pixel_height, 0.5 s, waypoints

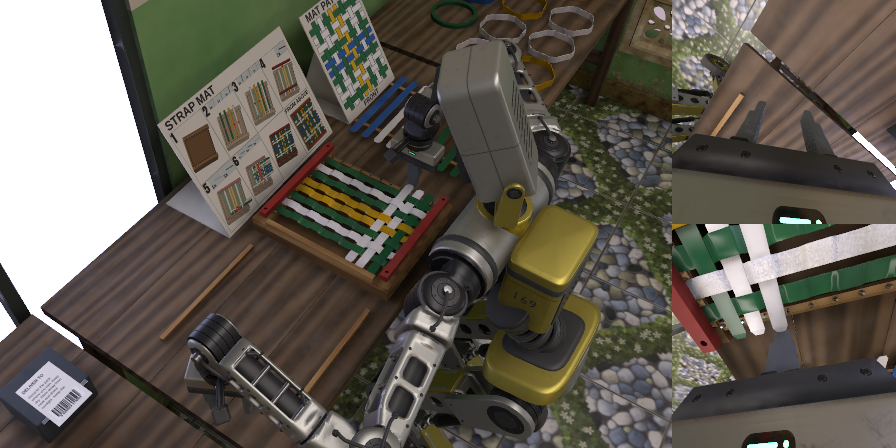R 182 1155 1131, 0 100 1, -82 0 57, 0. L -178 1100 544, 0 100 0, -99 0 11, 50. Base. Camera 1206, 0 76 65, 100 0 0

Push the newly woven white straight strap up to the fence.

R412180052500500500501 B500500500
